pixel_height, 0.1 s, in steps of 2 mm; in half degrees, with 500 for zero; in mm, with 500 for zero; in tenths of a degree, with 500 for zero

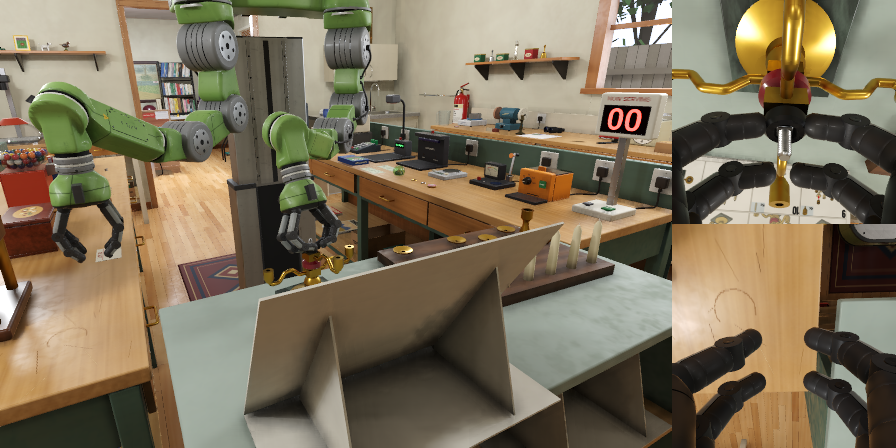R -461 291 713, 0 100 0, 89 0 45, 29, tips 18 -23 147, 18 22 147, -18 22 147, -18 -22 147. L -49 334 778, 23 92 -31, 81 0 59, 21, tips 19 19 130, 18 -18 130, -18 -13 128, -18 12 128. Base. Camera 1321, -1 33 94, 100 2 0

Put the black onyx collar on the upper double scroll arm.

R094248515500500500501t500500499i500500500m500500500r500500500 L315252493500500500502t500501500i500499500m500498501r500502501 B500500500
